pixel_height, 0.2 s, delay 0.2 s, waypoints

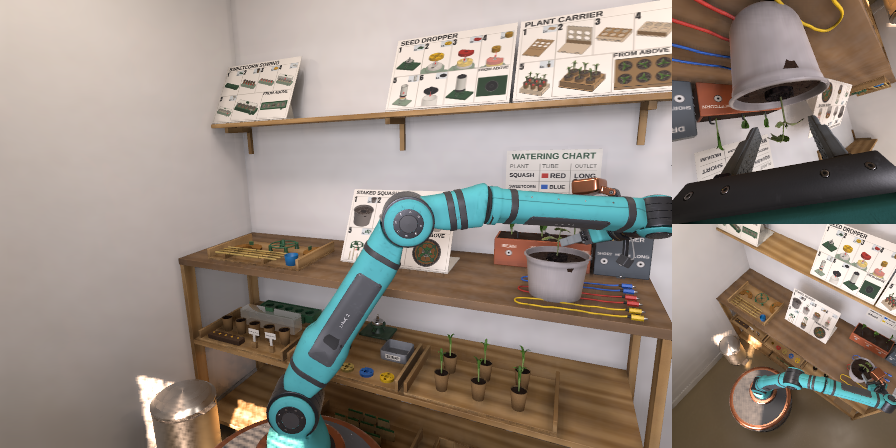R 639 322 1104, -30 45 84, -94 -1 -33, 66. Base. Camera 501, -1 22 98, 100 5 0

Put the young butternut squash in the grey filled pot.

R576233200487508497500 B500500500
